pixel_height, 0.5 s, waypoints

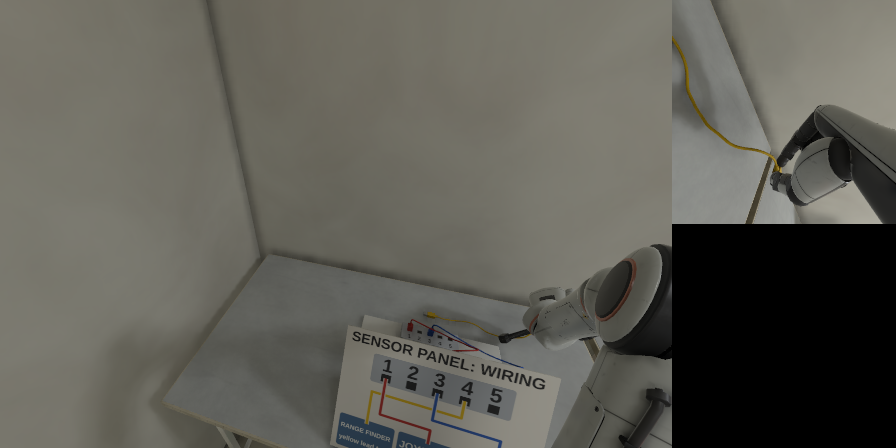R 638 703 478, 66 75 -5, 21 -12 97, 2, tips 21 48 176, 23 80 178, 9 63 90, -14 60 80, -31 59 72. Base. Camera 815, 0 58 82, 100 0 0

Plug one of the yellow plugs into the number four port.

R543321142503490526498t502514496i502487495m500500499r500502499l501500500 B500500500
